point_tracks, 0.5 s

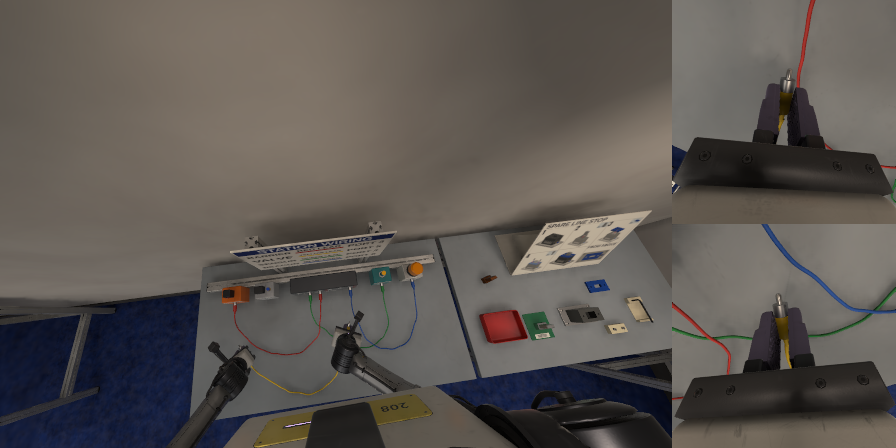R 44 407 853, 10 5 99, 96 26 -10, 12. L -345 478 825, -21 10 97, 79 -57 23, 13. Base. Camera 1032, 0 -36 -93
0: (344.9, 345.3, 0.734)
1: (342.5, 328.5, 0.855)
2: (350.6, 331.1, 0.851)
10: (233.9, 370.2, 0.709)
11: (245.2, 349.6, 0.829)
12: (237.4, 355.8, 0.822)
base: (0.000, 0.000, 0.000)

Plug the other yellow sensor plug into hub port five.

0: (344.4, 320.3, 0.766)
1: (339.3, 308.6, 0.885)
2: (344.4, 308.0, 0.886)
10: (252.4, 335.8, 0.747)
11: (264.7, 321.0, 0.867)
12: (259.5, 321.9, 0.866)
